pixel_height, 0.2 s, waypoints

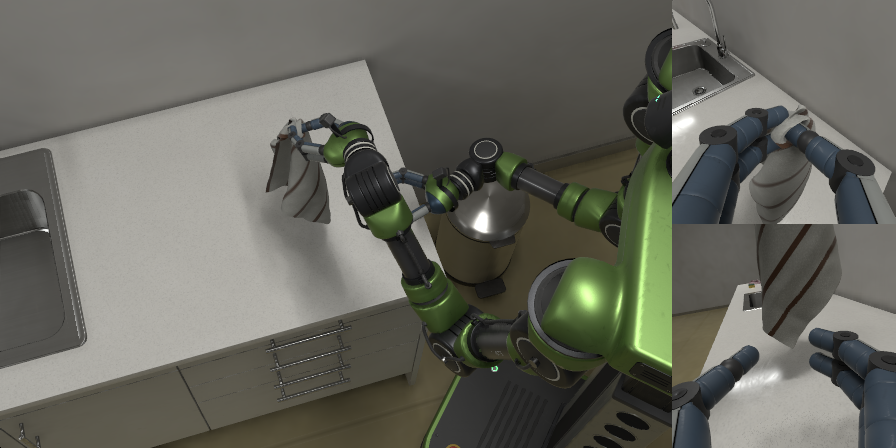R 93 1808 924, -100 6 -7, -6 3 100, 42, tips 0 -30 145, 12 29 146, -12 29 146. L -76 1513 910, -74 45 49, 54 -3 84, 0, tips 0 7 146, 12 -5 148, -12 -4 148. Camera 1951, -1 90 43, 100 1 0

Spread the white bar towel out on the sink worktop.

R377197148499480508501t500500500i500499501m500499501 L302122464503540504501t500482491i500515493m500515493
